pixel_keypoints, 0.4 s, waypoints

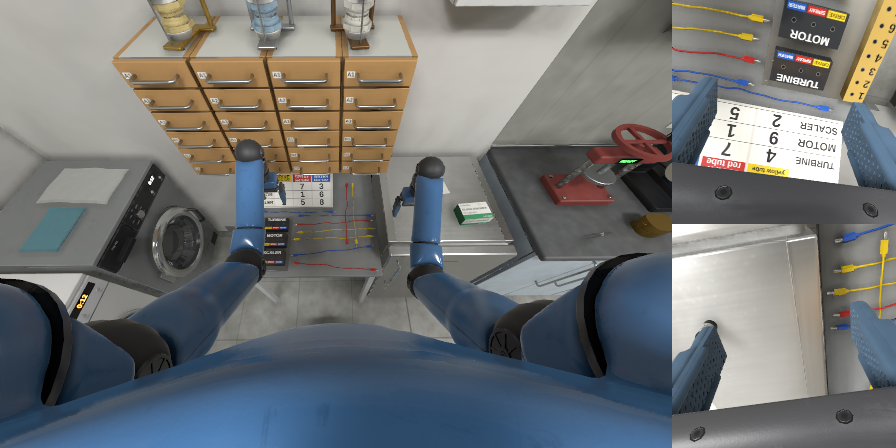R 273 -45 842, 0 50 86, -100 4 -2, 94. L -244 -88 826, 0 50 86, -100 4 -2, 94. Base. Camera 985, 0 -50 -86

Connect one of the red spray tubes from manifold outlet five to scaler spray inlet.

R581451501586482497556480504 L424433498419467498450463499
